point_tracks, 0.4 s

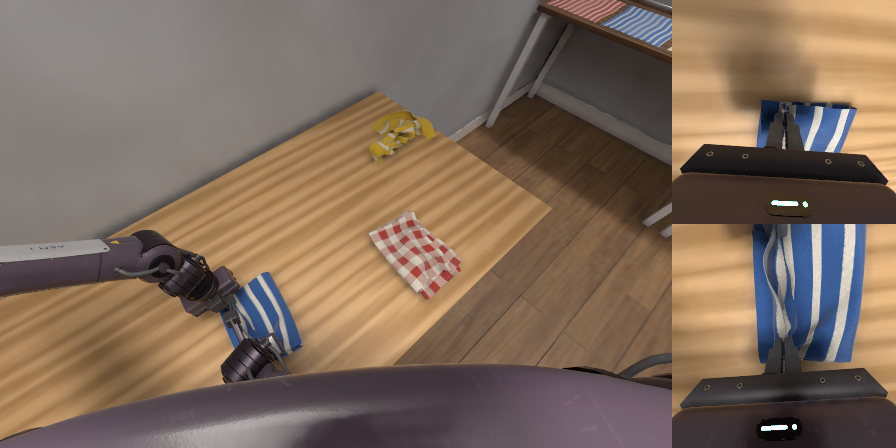R -174 294 693, -16 33 93, 81 -50 32, 3. L -262 190 765, 12 46 88, 80 -57 19, 4. Base. Head -6 57. Camera 1593, 0 -54 -84
0: (252.3, 359.7, 0.581)
1: (252.2, 358.6, 0.689)
2: (261.4, 352.1, 0.696)
10: (204.0, 286.9, 0.659)
11: (232.3, 297.6, 0.767)
12: (223.9, 303.6, 0.763)
base: (0.000, 0.000, 0.000)
head: (-0.099, 0.999)

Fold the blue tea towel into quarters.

0: (250.8, 360.7, 0.582)
1: (248.0, 361.7, 0.687)
2: (263.2, 350.9, 0.699)
10: (202.8, 287.7, 0.660)
11: (233.8, 296.5, 0.769)
12: (220.4, 306.1, 0.762)
